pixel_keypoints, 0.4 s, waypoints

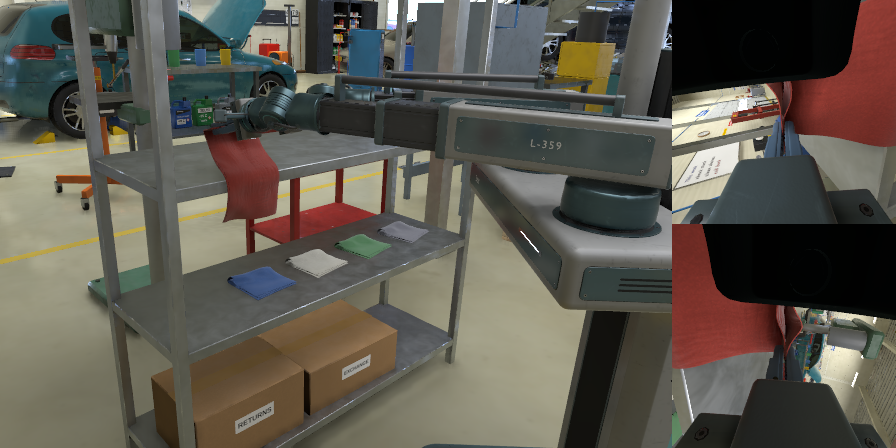R -186 -239 1292, -67 3 75, -18 -98 -13, 2. L -266 -215 1218, -66 2 75, 18 98 13, 3. Camera 1280, 3 -94 -34

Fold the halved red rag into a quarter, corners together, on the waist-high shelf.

R427324549400338545399329545 L385330553361345549359335549
